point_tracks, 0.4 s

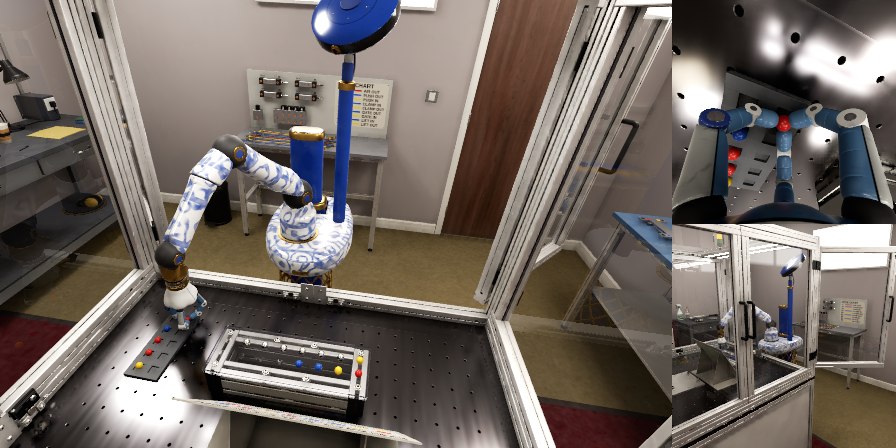R -451 296 1033, -5 85 53, 96 19 -22, 13, tips 0 -16 132, 13 7 132, -12 7 132. Base. Camera 1682, 5 -85 -52
0: (178.9, 291.0, 0.970)
1: (181.9, 319.0, 1.036)
2: (191.3, 321.8, 1.029)
3: (0.000, -0.016, 0.132)
4: (0.013, 0.007, 0.132)
5: (-0.012, 0.007, 0.132)
base: (0.000, 0.000, 0.000)

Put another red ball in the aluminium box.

0: (177.7, 275.0, 0.930)
1: (182.8, 305.8, 0.995)
2: (188.7, 307.5, 0.990)
3: (0.000, -0.013, 0.130)
4: (0.008, 0.005, 0.130)
5: (-0.009, 0.005, 0.130)
